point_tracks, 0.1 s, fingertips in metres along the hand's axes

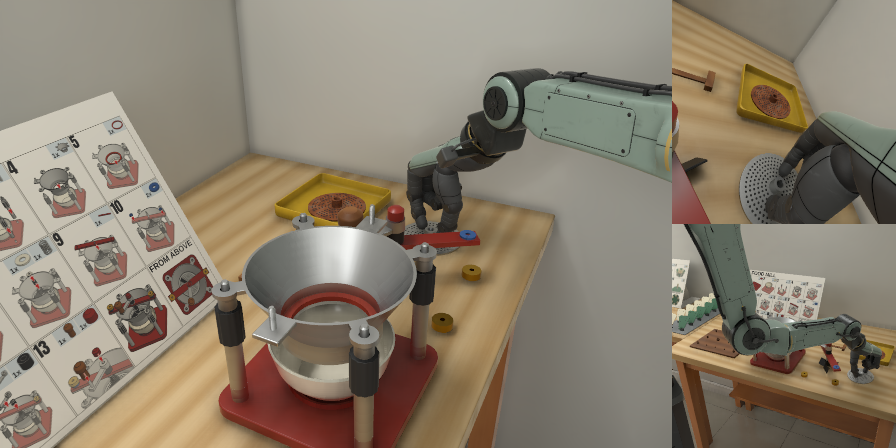R 149 3 909, 2 87 49, -49 -42 76, 15, tips 20 32 148, 21 81 150, 8 53 89, -14 48 80. Base. Camera 482, -2 -87 -50
0: (436.7, 152.7, 0.850)
1: (438.4, 229.6, 0.895)
2: (424.4, 219.9, 0.922)
3 thumb: (0.020, 0.032, 0.148)
4 index: (0.021, 0.081, 0.150)
5 middle: (0.008, 0.053, 0.089)
6 ring: (-0.014, 0.048, 0.080)
base: (0.000, 0.000, 0.000)

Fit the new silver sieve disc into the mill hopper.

0: (435.6, 152.6, 0.850)
1: (437.1, 228.7, 0.898)
2: (424.8, 220.3, 0.922)
3 thumb: (0.020, 0.036, 0.148)
4 index: (0.021, 0.076, 0.150)
5 middle: (0.007, 0.053, 0.090)
